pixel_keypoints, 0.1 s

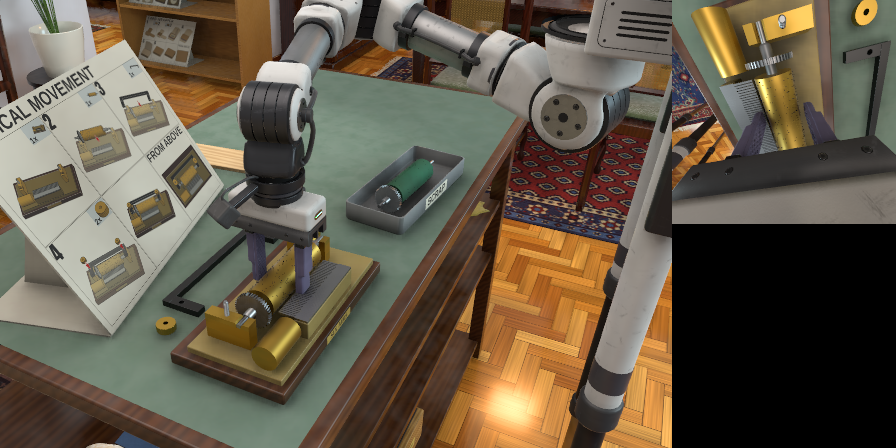R -71 67 810, 0 85 52, -90 -23 37, 54. Base. Camera 1391, 0 -85 -52

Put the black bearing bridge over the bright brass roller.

R440448497469582497420560497
